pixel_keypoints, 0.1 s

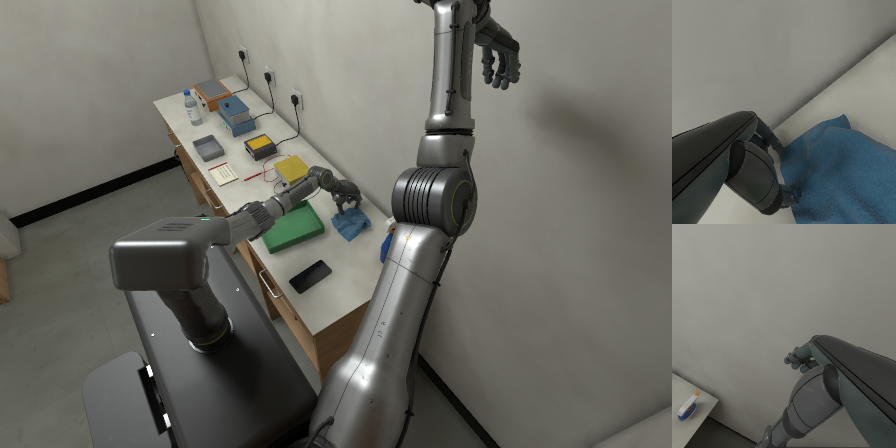R 271 -275 787, 3 67 74, 83 -43 36, 114, tips 18 -13 147, 25 124 148, 5 125 149, -15 125 145, -33 123 122. L 56 -63 1627, 4 67 74, -87 39 -31, 30, tips 19 -23 148, 17 -90 149, 8 -52 88, -12 -48 79, -25 -46 71. Camera 2038, -3 -67 -74

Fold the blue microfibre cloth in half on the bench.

R646205501t500500500 L508442508502477506514469509t498510500i500492500m500500499r500500499l500500500
